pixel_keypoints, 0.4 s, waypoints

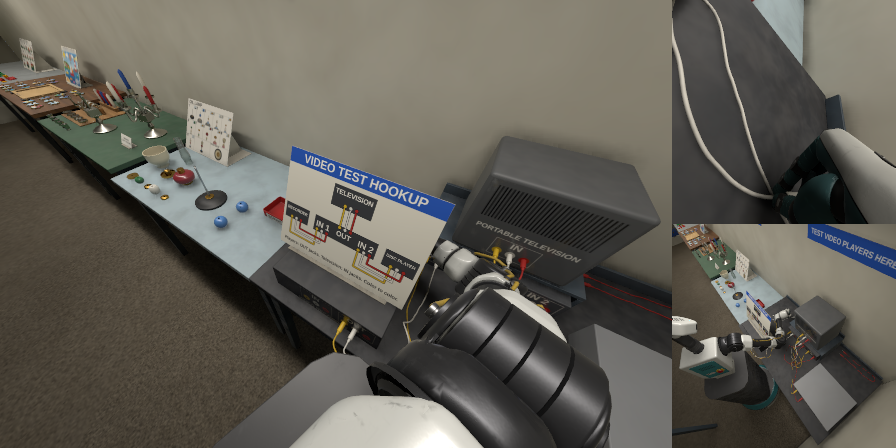R 218 -13 918, 26 49 83, -59 -60 54, 0, tips 13 43 124, 16 53 126, 6 44 68, -9 40 61, -21 39 55. Base. Head -38 45. Camera 669, 1 -69 -73

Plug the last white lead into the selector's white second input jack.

R550467496553495496550491496t503508498i502490497m500500500r500501499l500500499 B500500500
